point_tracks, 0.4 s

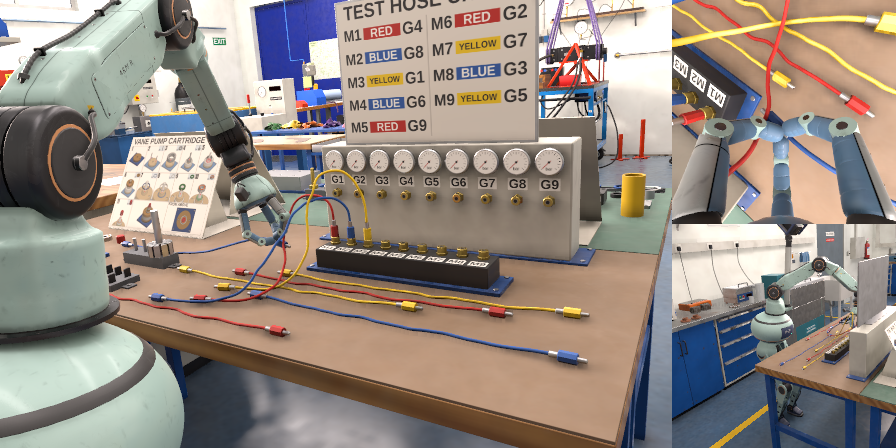R -129 40 1162, 42 91 1, -73 33 60, 3, tips 0 -10 128, 10 1 133, -10 1 133. Base. Camera 1179, -9 -96 -25
0: (251.2, 190.7, 1.161)
1: (278.6, 239.8, 1.155)
2: (271.4, 243.2, 1.169)
3: (0.000, -0.010, 0.128)
4: (0.010, 0.001, 0.133)
5: (-0.010, 0.001, 0.133)
base: (0.000, 0.000, 0.000)

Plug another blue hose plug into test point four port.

0: (253.5, 150.9, 1.123)
1: (277.0, 204.2, 1.127)
2: (270.8, 206.4, 1.140)
3: (0.000, -0.009, 0.128)
4: (-0.002, -0.001, 0.125)
5: (0.002, -0.002, 0.125)
